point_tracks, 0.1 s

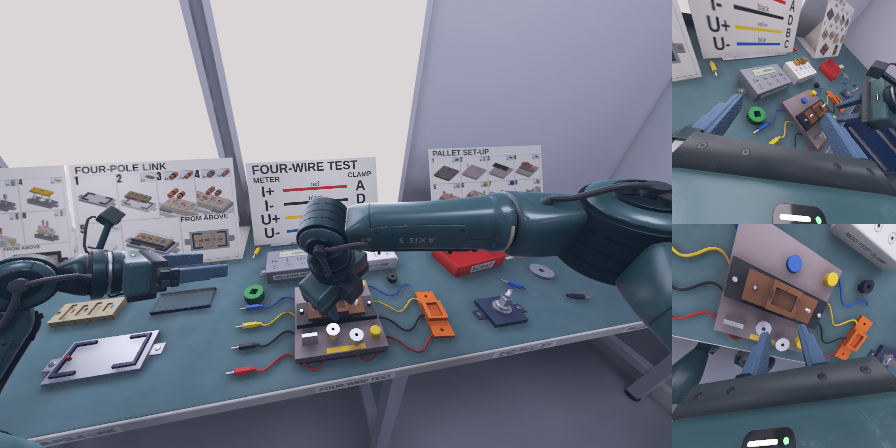R 12 151 447, 13 70 70, 69 -57 45, 38. L -242 75 445, 67 3 74, 74 7 -67, 110. Base. Camera 458, 0 -86 -51
0: (332.6, 266.8, 0.363)
1: (330.4, 314.9, 0.434)
2: (351.3, 292.4, 0.460)
10: (119.8, 270.9, 0.356)
11: (220.0, 270.4, 0.401)
12: (194.2, 257.3, 0.488)
base: (0.000, 0.000, 0.000)

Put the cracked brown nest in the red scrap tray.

0: (333.3, 277.7, 0.351)
1: (326.8, 309.9, 0.443)
2: (352.2, 292.1, 0.457)
